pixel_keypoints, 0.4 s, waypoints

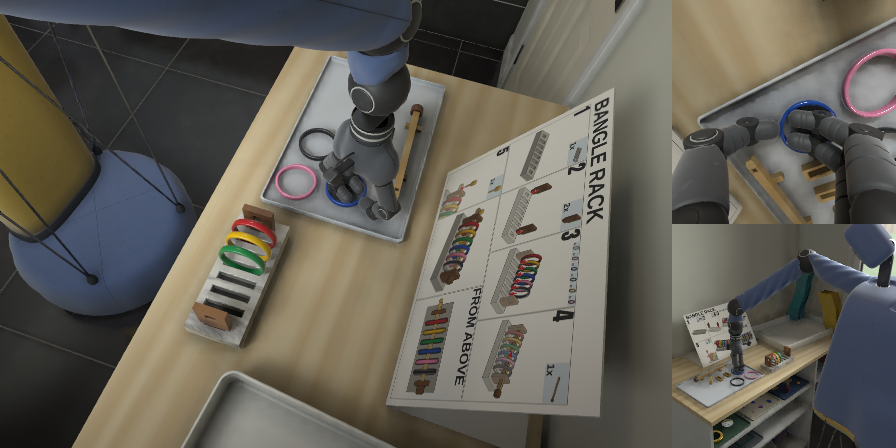R 38 -40 802, -6 50 86, -68 -65 33, 8, tips 0 -16 159, 15 14 161, -15 15 161. Base. Camera 678, 6 -50 -86

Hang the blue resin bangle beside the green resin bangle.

R530400500525469502517458499t500503498i500498498m500496499 B500501500
